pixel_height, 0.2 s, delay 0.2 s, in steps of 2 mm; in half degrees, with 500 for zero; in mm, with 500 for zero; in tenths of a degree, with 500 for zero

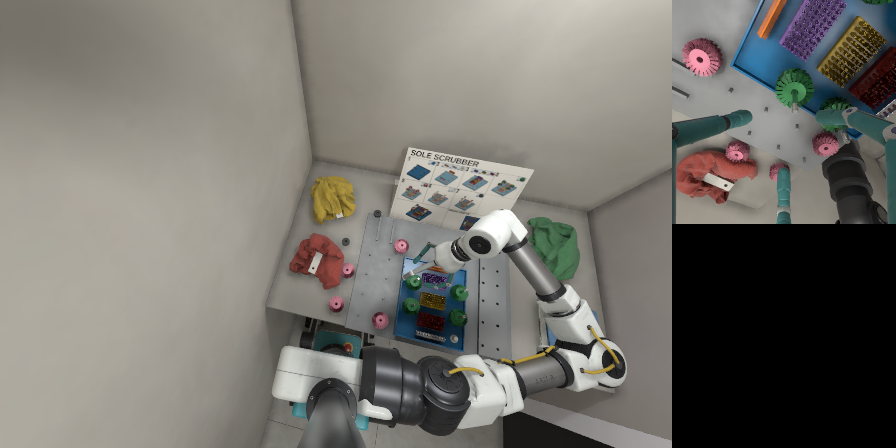R 251 851 197, -32 95 -8, -15 -13 -98, 77, tips 0 -45 199, 39 23 199, -39 22 199. Base. Camera 1791, -1 91 40, 100 1 0

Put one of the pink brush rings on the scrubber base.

R412251472510473481499t500500500i500500500m500500500 B500500500
